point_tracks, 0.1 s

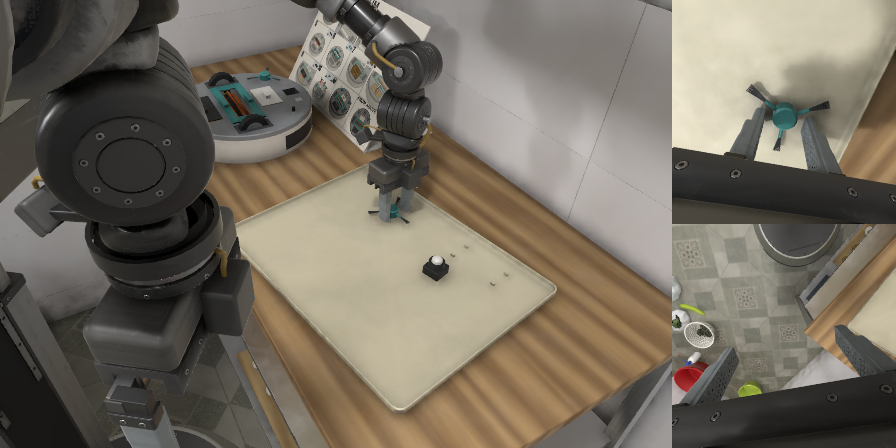R -97 112 382, 0 76 65, 16 -64 75, 110. L 115 -28 1039, 0 77 64, 81 -38 45, 42. Base. Camera 668, 0 -76 -64
0: (164.5, 258.9, 0.305)
1: (162.5, 469.4, 0.333)
2: (226.8, 310.5, 0.431)
10: (399.0, 156.4, 0.962)
11: (405.9, 202.9, 1.053)
12: (381.8, 214.6, 1.025)
base: (0.000, 0.000, 0.000)

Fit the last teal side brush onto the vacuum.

0: (164.8, 258.6, 0.305)
1: (162.8, 469.0, 0.334)
2: (227.0, 310.3, 0.432)
10: (399.0, 156.4, 0.962)
11: (398.3, 206.6, 1.044)
12: (389.8, 210.7, 1.034)
